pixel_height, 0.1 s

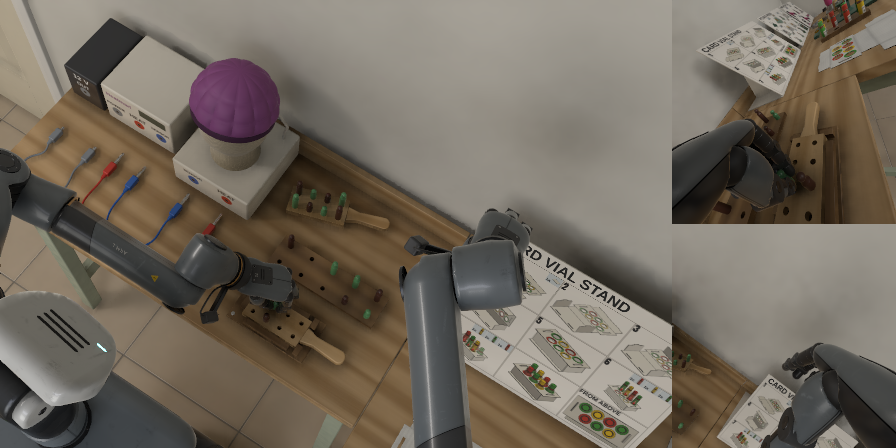R 283 971 395, 0 100 0, 53 0 85, 96, tips 17 -13 122, 29 106 123, 6 107 125, -18 107 121. L 15 1397 461, 8 100 -1, -100 8 -5, 1, tips 16 -37 123, 24 -55 125, 6 -56 124, -14 -43 57. Camera 1439, 8 91 41, 100 -9 0

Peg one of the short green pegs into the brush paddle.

R475257467500500500500 L273305030500500501499t504475489i499514494m500512494r500500500
